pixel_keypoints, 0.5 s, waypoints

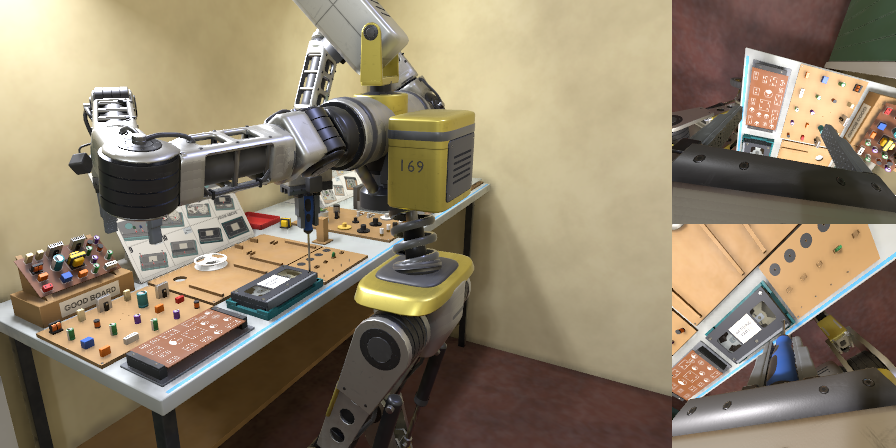R -65 -6 1167, 2 95 30, 85 -18 50, 25. L -351 12 870, 2 95 30, -84 -14 52, 110. Base. Camera 1304, -2 -95 -30

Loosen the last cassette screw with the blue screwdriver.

R469422502469500505475497498 L287406500
